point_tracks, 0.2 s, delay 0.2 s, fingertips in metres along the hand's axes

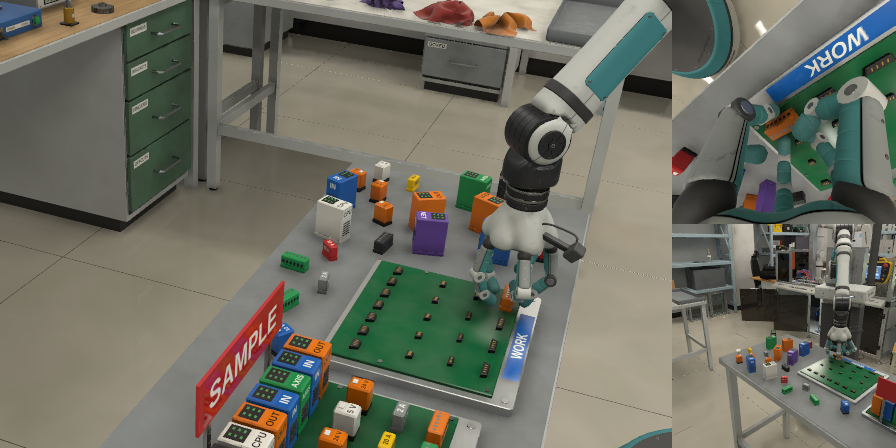R 254 103 1289, -7 89 45, -95 -20 25, 36, tips 0 -23 147, 26 -8 109, 16 23 147, -16 23 147, -25 -8 108. Base. Camera 685, 8 -89 -46
0: (520.8, 220.6, 1.234)
1: (526.9, 297.4, 1.281)
2: (488.6, 289.0, 1.296)
3 thumb: (0.000, -0.023, 0.147)
4 index: (0.026, -0.008, 0.109)
5 middle: (0.016, 0.023, 0.147)
6 ring: (-0.016, 0.023, 0.147)
7 little: (-0.025, -0.008, 0.108)
base: (0.000, 0.000, 0.000)

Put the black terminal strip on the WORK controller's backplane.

0: (523.5, 202.0, 1.228)
1: (529.7, 279.7, 1.275)
2: (491.2, 271.3, 1.290)
4 index: (0.026, -0.009, 0.109)
6 ring: (-0.017, 0.023, 0.147)
7 little: (-0.026, -0.008, 0.109)
